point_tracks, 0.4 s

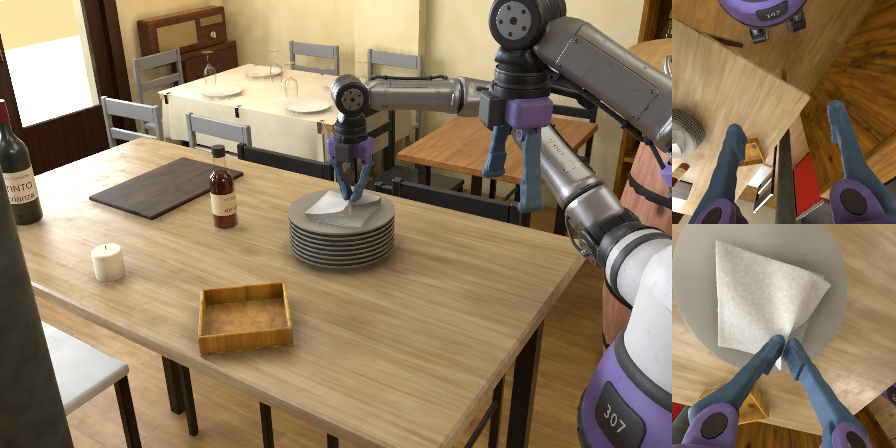R 33 -63 1414, 3 90 44, 90 16 -40, 1. L 224 -50 873, 3 90 44, 19 43 -88, 100. Camera 711, -3 -90 -44
0: (349.7, 137.6, 1.362)
1: (346.4, 192.0, 1.419)
2: (355.8, 193.5, 1.410)
10: (519.2, 91.6, 0.820)
11: (531.1, 202.5, 0.820)
12: (492.0, 166.8, 0.926)

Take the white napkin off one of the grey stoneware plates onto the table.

0: (349.5, 120.4, 1.347)
1: (346.2, 176.1, 1.404)
2: (355.7, 177.5, 1.395)
10: (521.3, 61.4, 0.805)
11: (533.5, 174.5, 0.805)
12: (493.5, 141.5, 0.911)
